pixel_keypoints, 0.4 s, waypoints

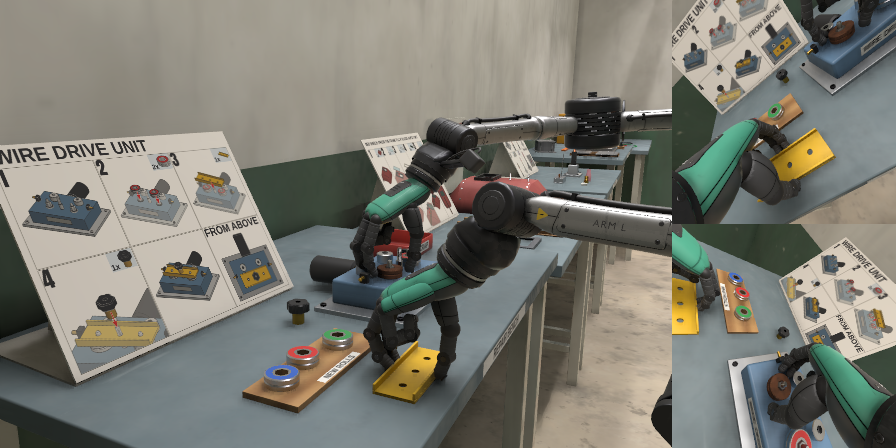R 84 65 922, 0 98 20, -96 6 -28, 48, tips 15 15 124, 23 78 125, 6 78 125, -10 40 66, -21 39 60. L 92 164 703, 0 98 20, 88 10 -47, 44, tips 15 -15 124, 23 -75 125, 6 -75 125, -11 -42 56, -22 -41 51. Base. Camera 319, 0 -98 -20

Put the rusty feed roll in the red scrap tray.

R555447500569560498537564502t500506500i500492500m501492500r500500500l500500500 L579559500596711505558699495t501478496i499511498m500510497r500500500l500500500 B500500500
